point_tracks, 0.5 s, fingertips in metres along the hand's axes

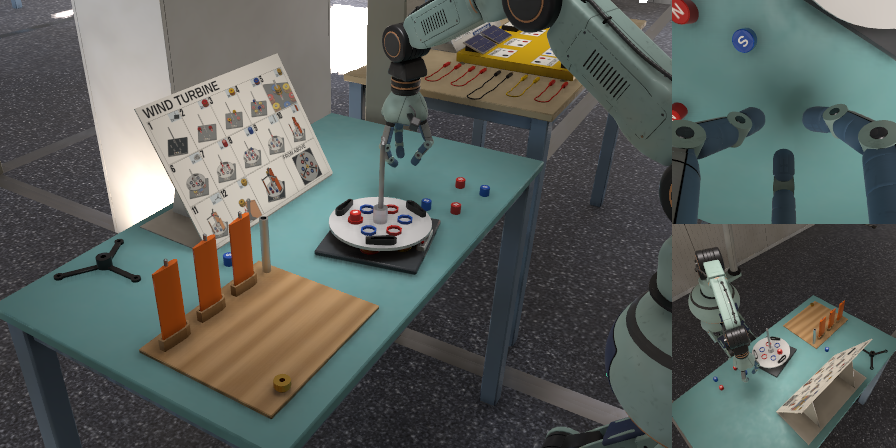R 143 -143 1468, 2 85 53, -93 -18 33, 34, tips 0 -25 147, 22 12 146, -21 12 146. Base. Camera 713, 0 -86 -50
0: (403.9, 103.3, 1.405)
1: (414.3, 158.1, 1.459)
2: (390.1, 154.2, 1.477)
3 thumb: (0.000, -0.025, 0.147)
4 index: (0.022, 0.012, 0.146)
5 middle: (-0.021, 0.012, 0.146)
base: (0.000, 0.000, 0.000)

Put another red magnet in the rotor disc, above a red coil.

0: (436.3, 101.3, 1.428)
1: (441.4, 154.9, 1.489)
2: (416.3, 152.8, 1.490)
5 middle: (-0.022, 0.012, 0.146)
